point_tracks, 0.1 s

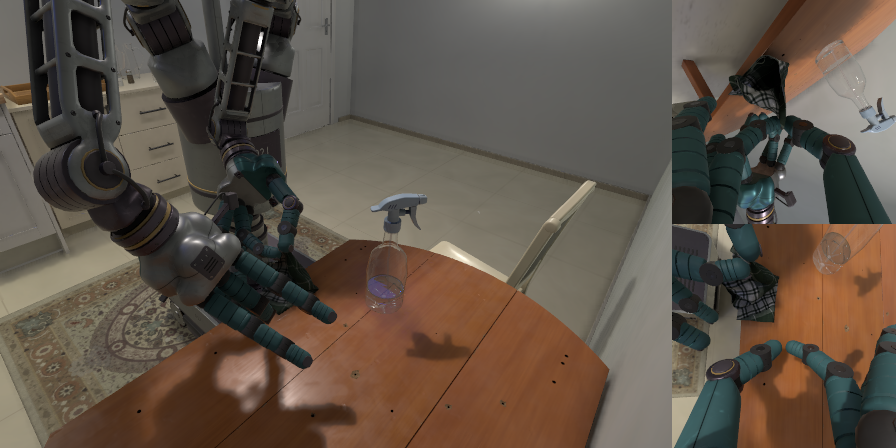R -146 154 682, 44 61 66, 75 15 -64, 5, tips 0 -18 232, 37 160 210, 0 15 235, -37 161 210. L -118 40 783, 43 78 -46, 84 -53 -10, 0, tips 0 12 233, 37 -124 233, 0 -15 237, -37 -124 233. Camera 1354, 2 -85 -53
0: (209.4, 273.9, 0.603)
1: (249.4, 306.6, 0.690)
2: (258.0, 310.7, 0.674)
3: (0.000, -0.018, 0.232)
4: (0.037, 0.160, 0.210)
5: (0.000, 0.015, 0.235)
6: (-0.037, 0.161, 0.210)
10: (258.1, 198.9, 0.838)
11: (281.9, 240.1, 0.782)
12: (273.9, 245.1, 0.784)
13: (0.000, 0.012, 0.233)
14: (0.037, -0.124, 0.233)
15: (0.000, -0.015, 0.237)
16: (-0.037, -0.124, 0.233)

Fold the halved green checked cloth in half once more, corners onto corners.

0: (209.4, 273.9, 0.603)
1: (249.4, 306.6, 0.690)
2: (258.1, 310.7, 0.674)
4: (0.037, 0.165, 0.205)
5: (0.000, 0.016, 0.235)
6: (-0.037, 0.165, 0.205)
10: (253.3, 207.2, 0.833)
11: (276.3, 249.1, 0.776)
12: (270.0, 254.8, 0.783)
13: (0.000, -0.003, 0.226)
14: (0.037, -0.123, 0.232)
15: (0.000, 0.010, 0.226)
16: (-0.037, -0.123, 0.233)
